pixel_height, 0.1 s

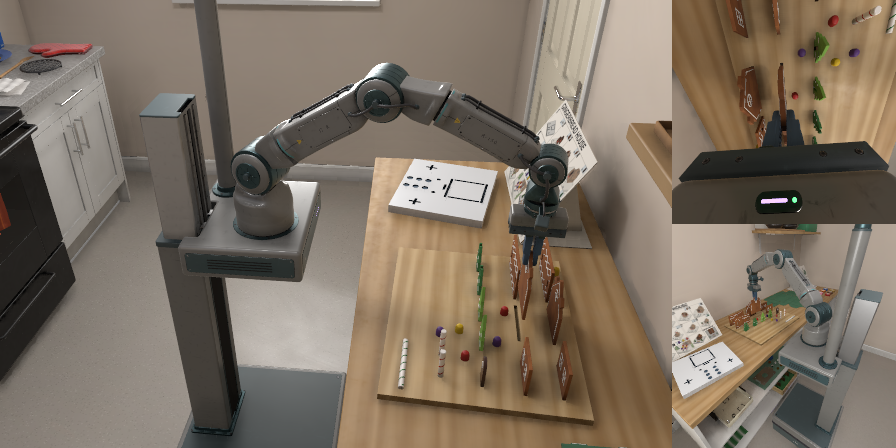R 406 785 1058, 0 100 0, -98 0 17, 6. Base. Camera 984, -1 55 84, 100 1 0

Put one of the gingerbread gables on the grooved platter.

R530244233500500500499 B500500500
